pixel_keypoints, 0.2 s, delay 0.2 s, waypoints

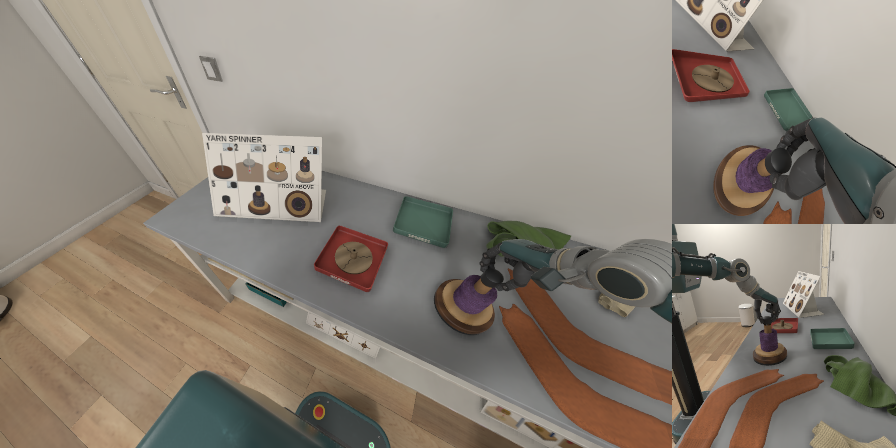R 358 118 505, -4 67 74, -16 -74 66, 29, tips 15 24 124, 24 69 125, 6 66 125, -10 43 56, -22 42 50. Base. Camera 633, 0 -67 -75

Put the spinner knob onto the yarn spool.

R694533496656587513657570488t502516496i499490498m500495498r500500500l500500500 B500500500
